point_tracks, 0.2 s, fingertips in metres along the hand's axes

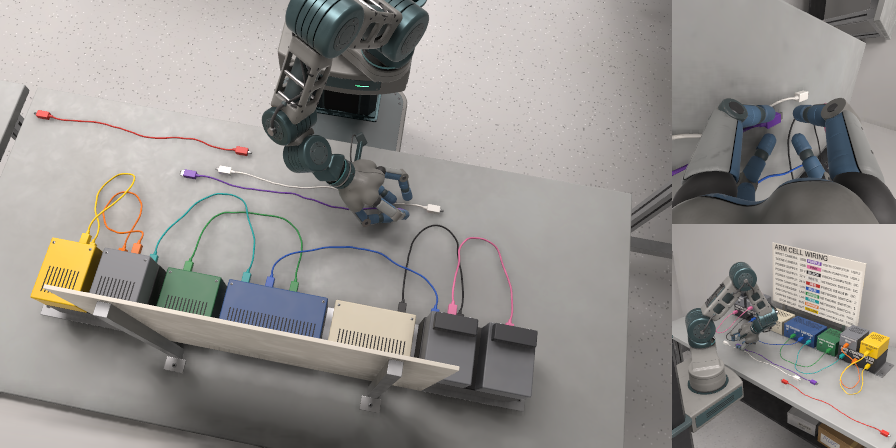R 129 -39 1297, 70 35 62, 37 57 -74, 39, tips 0 -29 157, 30 0 157, 0 29 157, -29 0 157. Base. Camera 1248, 1 -34 -94
0: (357.2, 182.8, 1.223)
1: (389.3, 197.4, 1.319)
2: (401.4, 212.4, 1.276)
3 thumb: (0.000, -0.029, 0.157)
4 index: (0.030, 0.000, 0.157)
5 middle: (0.000, 0.029, 0.157)
6 ring: (-0.029, 0.000, 0.157)
base: (0.000, 0.000, 0.000)

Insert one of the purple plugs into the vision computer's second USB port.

0: (360.0, 185.2, 1.231)
1: (391.8, 199.8, 1.327)
2: (403.7, 214.7, 1.284)
3 thumb: (0.000, -0.030, 0.158)
6 ring: (-0.030, 0.000, 0.157)
